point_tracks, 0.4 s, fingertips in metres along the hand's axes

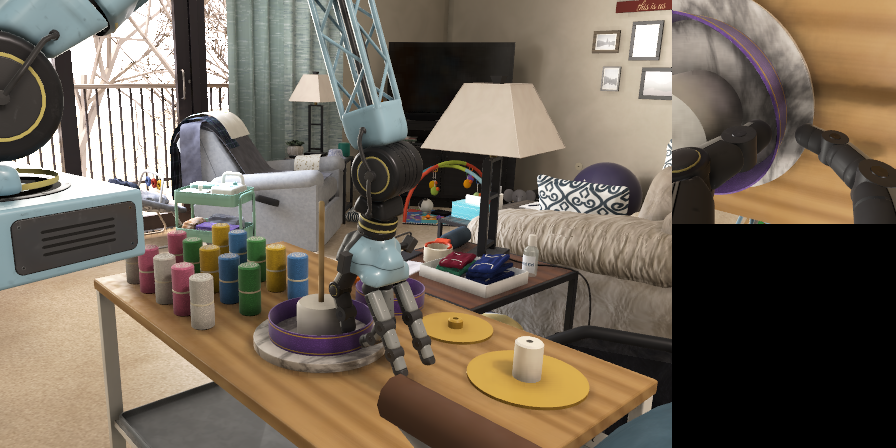R 37 173 1015, -14 91 39, 63 39 -67, 20, tips 0 -23 176, 30 125 157, 0 20 178, -30 125 157. Camera 473, 1 -97 -24
0: (369.2, 263.4, 0.968)
1: (349.6, 321.6, 1.028)
2: (365.5, 333.7, 1.002)
3 thumb: (0.000, -0.023, 0.176)
4 index: (0.030, 0.125, 0.157)
5 middle: (0.000, 0.020, 0.178)
6 ring: (-0.030, 0.125, 0.157)

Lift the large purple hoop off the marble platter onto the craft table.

0: (369.1, 267.5, 0.970)
1: (349.4, 325.4, 1.030)
2: (365.4, 337.6, 1.004)
5 middle: (0.000, 0.021, 0.178)
6 ring: (-0.030, 0.125, 0.156)
